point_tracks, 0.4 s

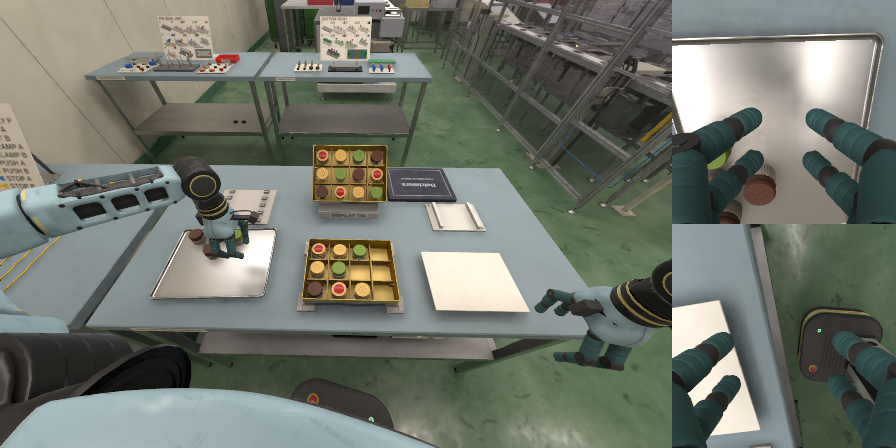R 425 204 422, 0 64 77, -17 75 -63, 70, tips 19 -43 131, 19 43 131, -19 43 131, -19 -43 131. L -264 61 592, 1 68 74, -2 74 -68, 30, tips 18 23 131, 19 -23 131, -19 -24 131, -19 23 131. Base. Head 15 50. Camera 1427, 0 -64 -77
0: (624.0, 309.3, 0.330)
1: (550.5, 307.7, 0.450)
2: (572.7, 358.5, 0.393)
3: (0.019, -0.043, 0.131)
4: (0.019, 0.043, 0.131)
5: (-0.019, 0.043, 0.131)
6: (-0.019, -0.043, 0.131)
10: (217.0, 214.2, 0.504)
11: (232.1, 254.1, 0.575)
12: (238.2, 238.8, 0.609)
13: (0.018, 0.023, 0.131)
14: (0.019, -0.023, 0.131)
15: (-0.019, -0.024, 0.131)
16: (-0.019, 0.023, 0.131)
base: (0.000, 0.000, 0.000)
head: (0.259, 0.872)

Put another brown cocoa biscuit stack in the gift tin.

0: (623.8, 309.1, 0.330)
1: (550.5, 307.8, 0.450)
2: (572.6, 358.3, 0.393)
3: (0.019, -0.043, 0.130)
10: (181.6, 209.0, 0.524)
11: (200.7, 247.0, 0.599)
12: (207.9, 232.2, 0.632)
14: (0.019, -0.023, 0.132)
15: (-0.019, -0.023, 0.131)
